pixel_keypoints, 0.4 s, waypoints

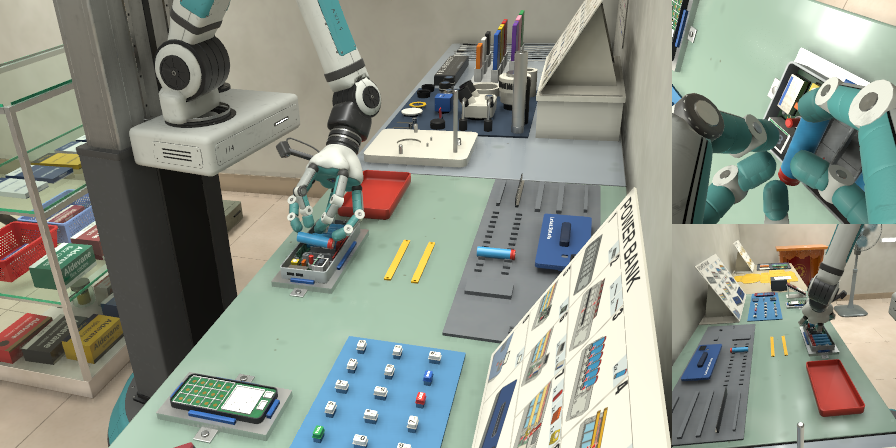R -32 6 1148, -28 92 -29, 69 40 60, 28, tips 0 -19 141, 32 -16 146, 7 10 138, -25 24 146, -13 -4 138. Base. Camera 1343, -7 -90 -44

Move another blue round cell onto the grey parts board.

R526406482499497491521511494t500492503i491508496m507509505r511495496l490496505 B500500500
